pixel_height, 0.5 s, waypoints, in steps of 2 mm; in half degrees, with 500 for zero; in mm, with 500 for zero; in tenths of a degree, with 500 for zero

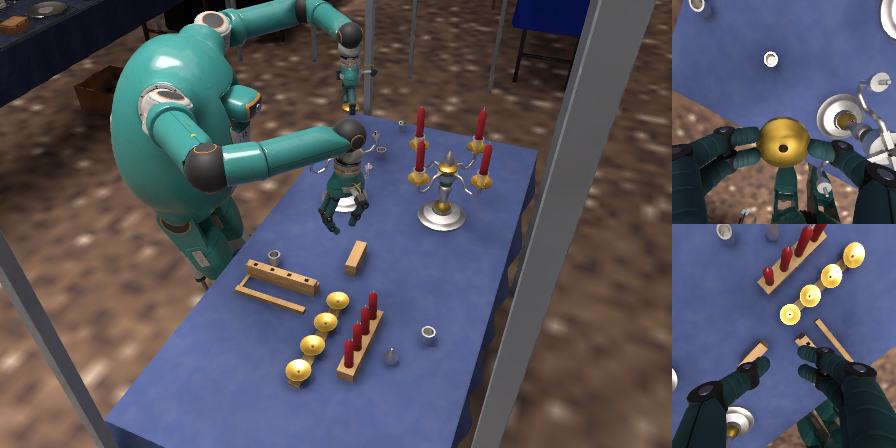R 3 879 1005, -6 100 -6, -89 -8 -45, 30, tips 0 -24 145, 12 23 146, -12 23 146. L 31 899 1573, 1 100 1, 8 1 -100, 45, tips 0 31 131, 12 -30 131, -12 -30 131. Base. Camera 1883, -1 66 75, 100 2 0

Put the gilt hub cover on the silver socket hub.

R342222502t500500500i500500500m500500500 L332136495501502499485t500485493i500513496m500514496
